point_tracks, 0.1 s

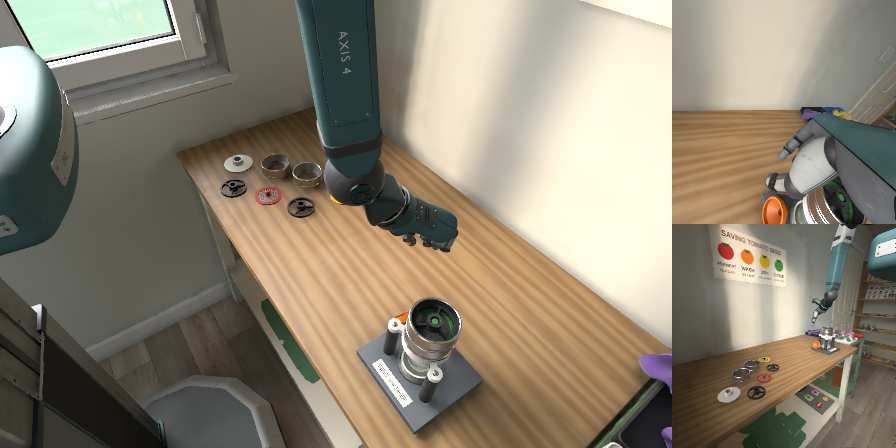R 150 31 670, 6 42 91, 98 16 -14, 13, tips 15 27 124, 15 67 125, 6 43 74. Camera 718, 0 -69 -72
0: (435.0, 209.4, 0.562)
1: (413.4, 239.7, 0.673)
2: (433.2, 243.0, 0.668)
3: (0.015, 0.027, 0.124)
4: (0.015, 0.067, 0.125)
5: (0.006, 0.043, 0.074)

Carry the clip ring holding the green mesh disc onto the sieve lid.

0: (440.6, 232.9, 0.525)
1: (419.3, 261.2, 0.636)
2: (440.3, 266.1, 0.629)
3: (0.016, 0.027, 0.124)
4: (0.014, 0.067, 0.125)
5: (0.006, 0.043, 0.075)
